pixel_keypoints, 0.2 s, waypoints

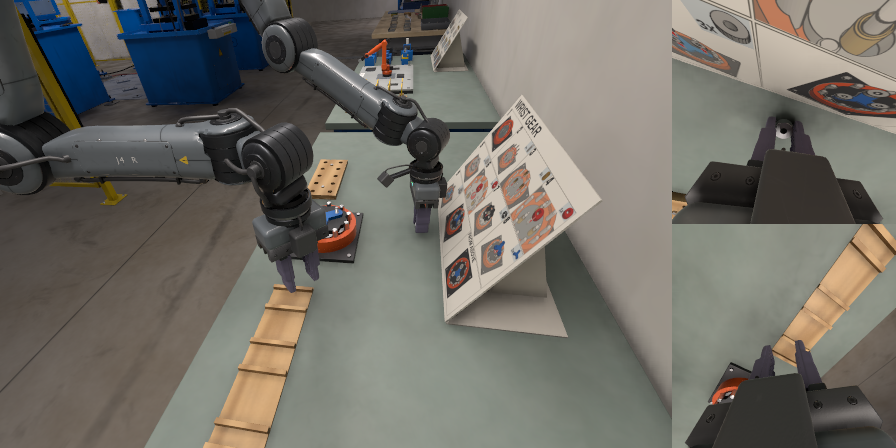R -57 84 547, 7 80 59, -83 38 -41, 32. L 200 -2 801, 8 80 59, -5 60 -80, 24. Base. Camera 506, -7 -80 -59

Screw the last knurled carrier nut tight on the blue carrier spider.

R452485499477566500450587500 L557383440560460460552455433 B500500500
